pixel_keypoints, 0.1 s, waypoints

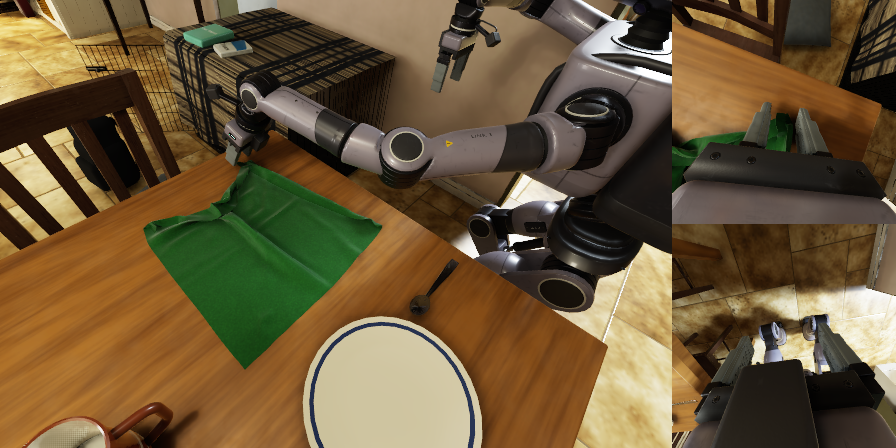R 305 -394 891, -6 66 75, 68 -52 51, 94. L -230 -166 769, -44 37 82, 54 -61 58, 36. Camera 1278, 6 -66 -75

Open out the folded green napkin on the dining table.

R624214500 L414355517411393514395410515
